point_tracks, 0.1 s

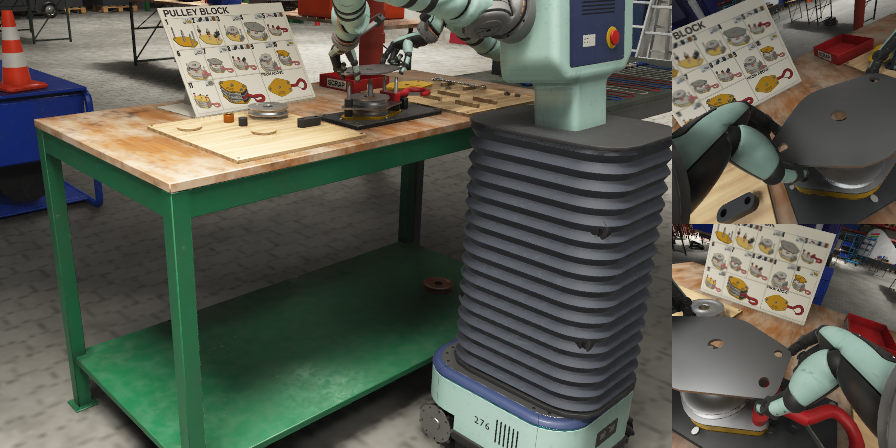R 145 -405 1857, -41 91 -4, -66 -27 70, 40, tips 12 3 104, 12 74 105, 5 36 58. L 33 -365 1760, 32 74 59, 67 26 -70, 23, tips 12 -14 105, 12 -64 106, 5 -36 62. Base. Camera 1248, 1 -94 -35
0: (409.3, 26.2, 1.862)
1: (398.9, 69.0, 1.836)
2: (382.5, 66.4, 1.878)
3: (0.012, 0.003, 0.104)
4: (0.012, 0.074, 0.105)
5: (0.005, 0.036, 0.058)
10: (332.8, 31.3, 1.690)
11: (354.5, 76.2, 1.745)
12: (342.6, 74.1, 1.776)
13: (0.012, -0.014, 0.105)
14: (0.012, -0.064, 0.106)
15: (0.005, -0.036, 0.062)
base: (0.000, 0.000, 0.000)

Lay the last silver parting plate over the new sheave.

0: (411.1, 29.4, 1.866)
1: (399.5, 71.5, 1.840)
2: (384.3, 69.0, 1.879)
3: (0.013, 0.005, 0.104)
4: (0.012, 0.072, 0.105)
5: (0.005, 0.036, 0.057)
10: (334.5, 31.9, 1.694)
11: (354.9, 77.1, 1.748)
12: (344.0, 75.3, 1.777)
13: (0.013, -0.017, 0.104)
14: (0.013, -0.062, 0.105)
15: (0.005, -0.036, 0.061)
